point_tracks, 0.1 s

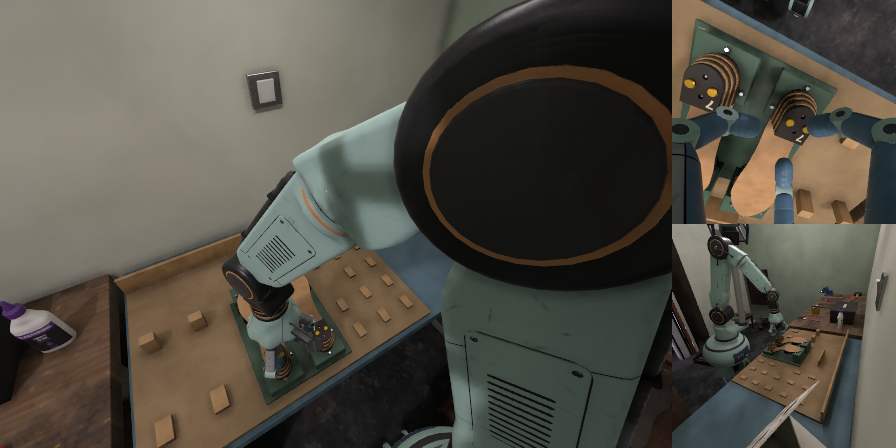R -108 245 561, 0 74 68, -89 30 -33, 46, tips 0 -31 133, 27 15 133, -27 15 133. Base. Camera 676, 0 -73 -68
0: (272.4, 314.4, 0.480)
1: (296.7, 338.2, 0.572)
2: (265.3, 352.9, 0.550)
3: (0.000, -0.031, 0.133)
4: (0.027, 0.015, 0.133)
5: (-0.027, 0.015, 0.133)
base: (0.000, 0.000, 0.000)

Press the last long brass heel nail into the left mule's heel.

0: (273.4, 302.4, 0.469)
1: (298.9, 330.5, 0.558)
2: (266.2, 341.2, 0.542)
4: (0.026, 0.015, 0.133)
5: (-0.027, 0.015, 0.132)
